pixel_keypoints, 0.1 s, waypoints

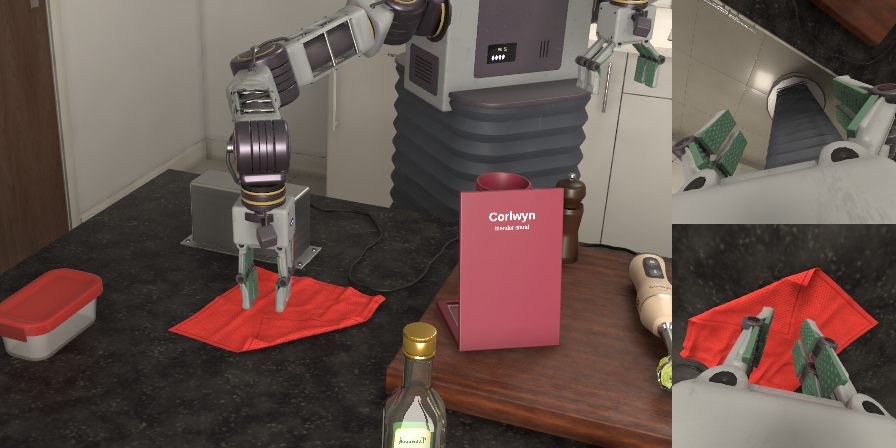R -103 101 1466, 0 91 41, -99 -7 16, 36. L 496 -241 1741, -2 91 42, -92 15 -36, 112. Camera 761, 2 -91 -41

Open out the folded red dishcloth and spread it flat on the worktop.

R426517506446627506410623506 L787195501747300500807290500
